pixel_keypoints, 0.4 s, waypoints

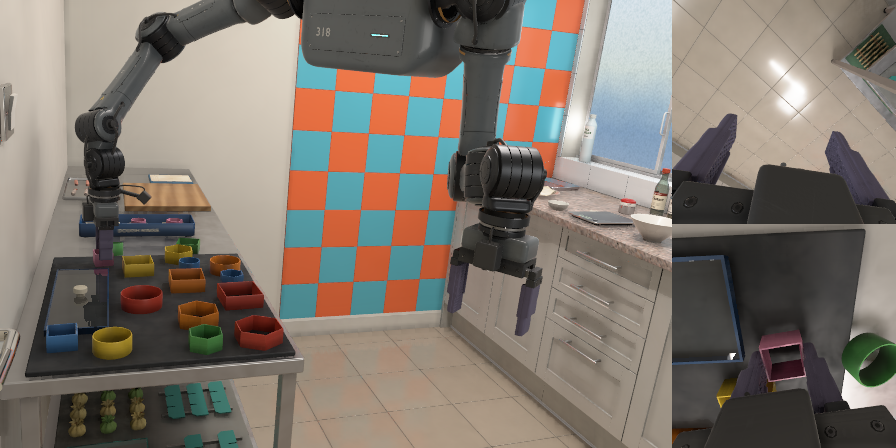R -536 63 1425, -10 96 26, -46 -27 84, 39. L 219 129 890, -9 96 26, -79 -23 57, 94. Base. Camera 524, 9 -96 -26

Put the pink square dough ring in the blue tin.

R269436502271517505267507500 L663514500 B500500500
